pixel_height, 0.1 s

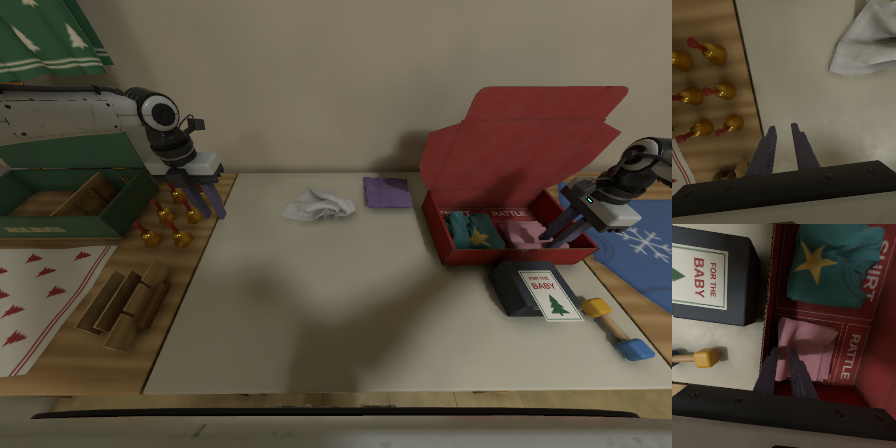R 569 487 350, 0 100 0, 0 0 100, 20. L -315 426 395, -1 100 0, 100 1 -1, 28. Base. Head 0 50. Camera 549, 0 77 64, 100 0 0

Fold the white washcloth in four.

R554236083500500500503 L213212124500500500500 B500500500 E500500
